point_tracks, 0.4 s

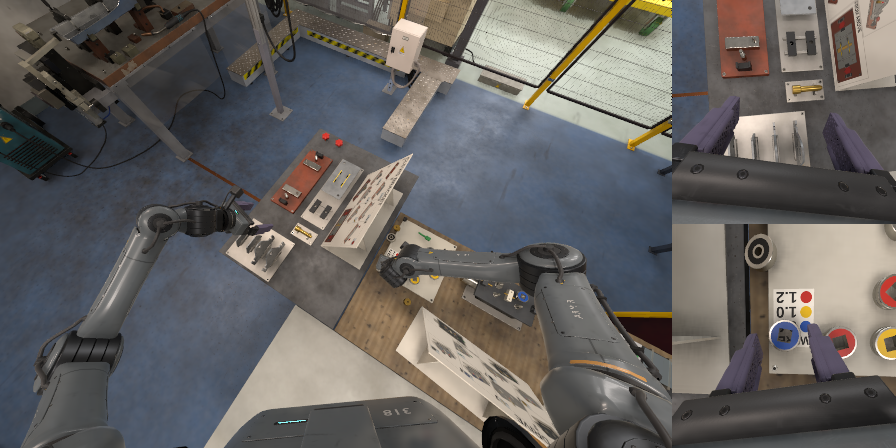R 210 147 894, 15 -2 99, 93 35 -14, 52. L -256 -23 740, 38 -7 92, 69 68 -23, 94. Camera 931, 0 -36 -93
0: (390.3, 266.3, 0.775)
1: (379.0, 256.6, 0.899)
2: (396.3, 263.3, 0.889)
10: (227.6, 217.8, 0.629)
11: (268.2, 227.9, 0.727)
12: (247.0, 204.6, 0.753)

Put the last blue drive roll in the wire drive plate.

0: (389.8, 264.8, 0.799)
1: (378.9, 255.6, 0.922)
2: (395.7, 262.1, 0.912)
